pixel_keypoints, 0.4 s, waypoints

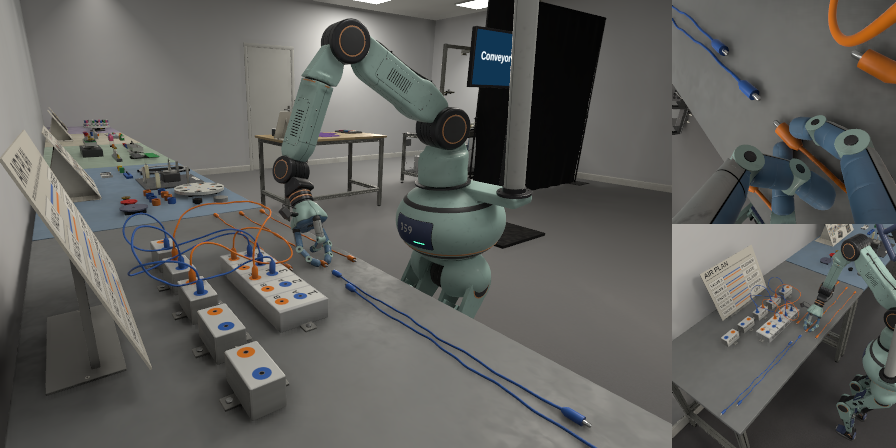R -33 84 981, 34 89 -32, -41 44 80, 23, tips 0 28 102, 13 7 147, -14 7 147. Base. Camera 390, 1 -95 -30

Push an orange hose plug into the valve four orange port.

R470488500488551509484556493t500500500i482495490m518495490
